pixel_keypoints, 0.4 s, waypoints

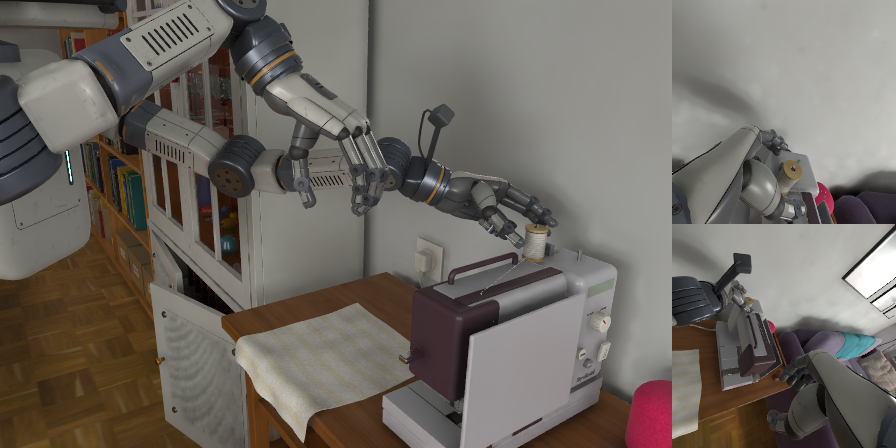R -2 -29 607, 0 95 32, 98 7 -20, 44, tips 15 19 124, 21 77 125, 4 79 125, -12 79 122, -27 80 109. L 273 10 764, 61 67 -42, -71 23 -67, 73, tips 15 -3 125, 24 -90 125, 6 -91 126, -10 -41 63, -22 -40 57. Camera 512, 0 -95 -32

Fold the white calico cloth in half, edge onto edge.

R497294500467457501527462499t500497500i500501500m500499500r500500500l500500500 L631428501675521499707496503t500500500i500500500m501500500r500500503l500500502
